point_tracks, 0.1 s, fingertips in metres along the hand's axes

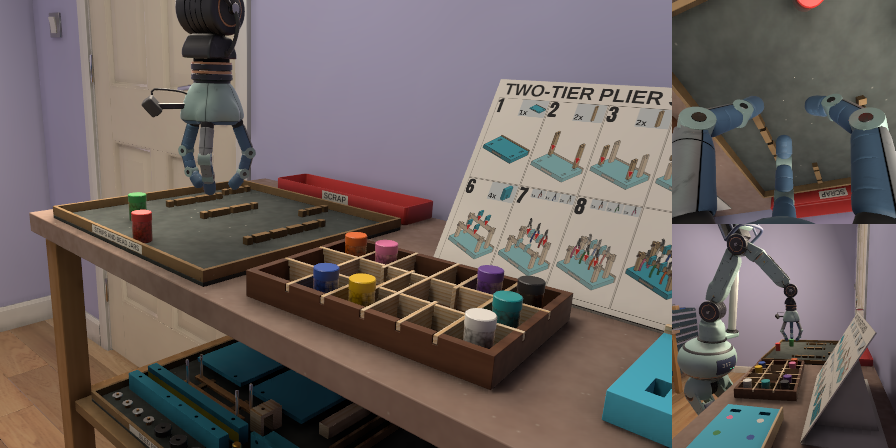R -188 -66 925, -3 97 26, 1 -26 97, 46, tips 0 -31 146, 27 16 146, -27 16 147. Base. Camera 280, 4 -96 -26
0: (211.5, 101.2, 0.894)
1: (208.6, 184.5, 0.893)
2: (217.6, 176.5, 0.957)
3 thumb: (0.000, -0.031, 0.146)
4 index: (0.027, 0.016, 0.146)
5 middle: (-0.027, 0.016, 0.147)
base: (0.000, 0.000, 0.000)

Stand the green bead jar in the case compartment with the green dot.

0: (188.1, 98.0, 0.914)
1: (184.7, 179.4, 0.913)
2: (195.1, 171.8, 0.977)
